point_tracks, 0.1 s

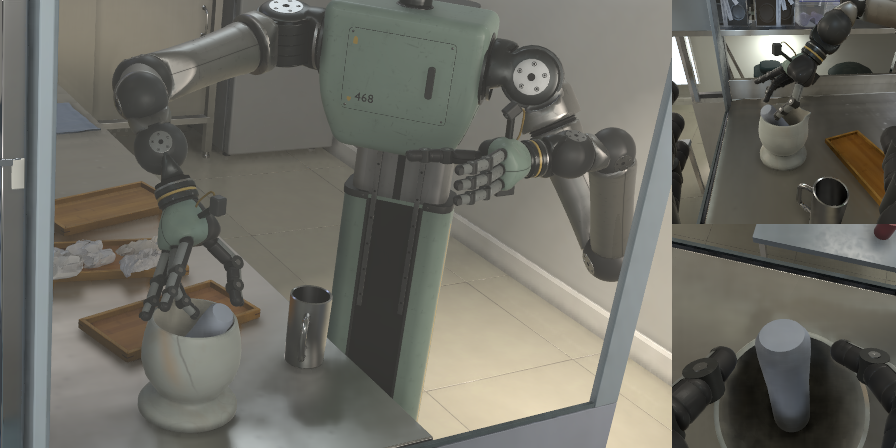R -172 109 1577, 34 93 -12, -67 15 -73, 62, tips 0 -41 145, 23 101 131, 0 39 146, -23 101 131. L 155 -81 1674, -92 12 -38, -40 -34 85, 126, tips 0 76 145, 23 -74 147, 0 -74 147, -23 -74 147. Camera 915, 12 -92 -39
0: (185.1, 220.8, 1.592)
1: (234.1, 294.6, 1.607)
2: (190.1, 306.2, 1.547)
3: (0.000, -0.041, 0.145)
4: (0.023, 0.101, 0.131)
5: (0.000, 0.039, 0.146)
6: (-0.023, 0.101, 0.131)
10: (507.2, 160.5, 1.720)
11: (415.9, 154.7, 1.736)
12: (462.7, 183.4, 1.612)
13: (0.000, 0.076, 0.145)
14: (0.023, -0.074, 0.147)
15: (0.000, -0.074, 0.147)
16: (-0.023, -0.074, 0.147)

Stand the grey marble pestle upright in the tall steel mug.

0: (187.7, 230.5, 1.593)
1: (234.1, 305.1, 1.605)
2: (194.5, 315.6, 1.551)
3: (0.000, -0.036, 0.145)
4: (0.023, 0.103, 0.129)
5: (0.000, 0.034, 0.146)
6: (-0.023, 0.103, 0.129)
10: (507.3, 160.5, 1.720)
11: (415.9, 154.6, 1.737)
12: (462.7, 183.3, 1.612)
